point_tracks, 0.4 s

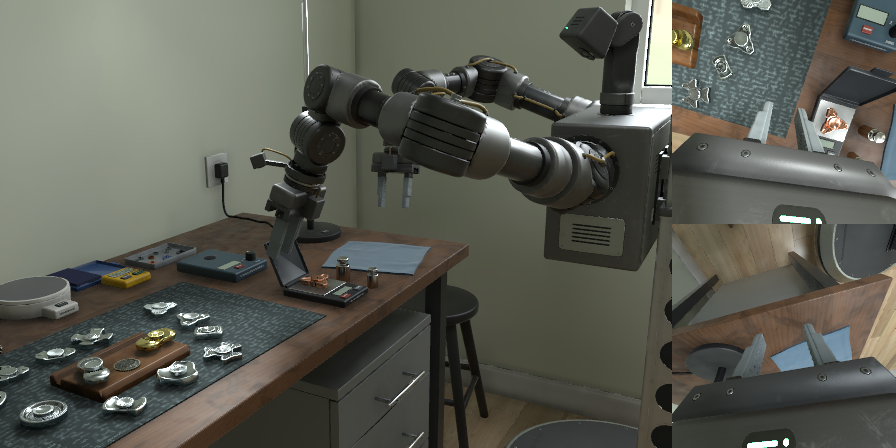R 140 -52 1749, -6 100 1, 85 6 -52, 54. L -97 42 1243, -32 89 34, 46 -16 87, 32. Camera 482, -2 -97 -26
0: (395.5, 152.6, 1.747)
1: (379.0, 201.0, 1.768)
2: (406.1, 202.4, 1.730)
10: (300.1, 184.8, 1.203)
11: (287.0, 244.3, 1.266)
12: (271.1, 250.1, 1.220)

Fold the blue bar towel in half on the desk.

0: (383.3, 155.5, 1.721)
1: (368.3, 204.4, 1.741)
2: (390.1, 205.9, 1.703)
10: (309.0, 172.7, 1.278)
11: (309.1, 230.0, 1.345)
12: (288.0, 235.0, 1.310)
